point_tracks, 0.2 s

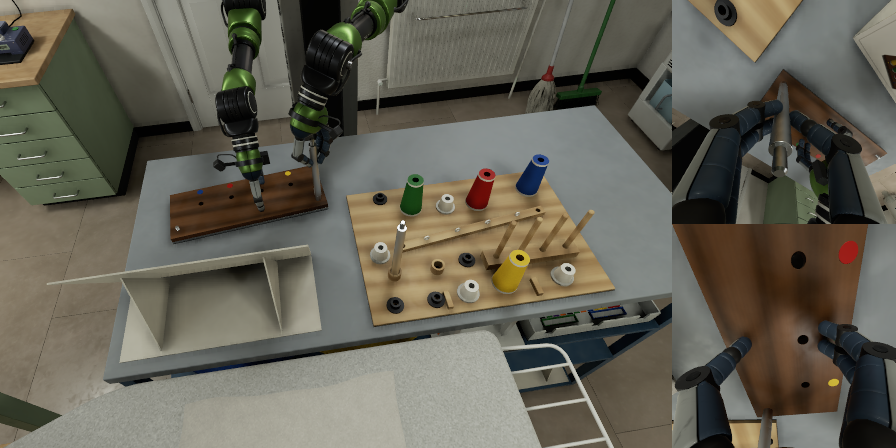R -201 -80 1040, 3 60 80, -22 -78 59, 73, tips 0 -45 145, 12 45 146, -12 46 146. L -52 -152 926, 4 59 80, -69 60 -41, 7, tips 0 13 145, 12 -10 146, -12 -12 146. Base. Camera 813, -4 -60 -80
0: (248.3, 158.7, 0.944)
1: (259.9, 205.7, 1.013)
2: (256.1, 179.4, 1.068)
3: (0.000, -0.045, 0.145)
4: (0.012, 0.045, 0.146)
5: (-0.012, 0.046, 0.146)
10: (307.6, 115.5, 0.830)
11: (308.4, 160.5, 0.921)
12: (316.5, 154.4, 0.932)
13: (0.000, 0.013, 0.145)
14: (0.012, -0.010, 0.146)
15: (-0.012, -0.012, 0.146)
base: (0.000, 0.000, 0.000)

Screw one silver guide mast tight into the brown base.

0: (248.9, 159.9, 0.950)
1: (260.3, 206.5, 1.018)
2: (256.5, 180.6, 1.073)
3: (0.000, -0.045, 0.146)
4: (0.012, 0.044, 0.146)
5: (-0.012, 0.044, 0.146)
10: (307.5, 114.9, 0.831)
11: (308.2, 158.4, 0.924)
12: (316.3, 155.9, 0.928)
13: (0.000, -0.004, 0.137)
14: (0.012, 0.001, 0.141)
15: (-0.012, 0.002, 0.140)
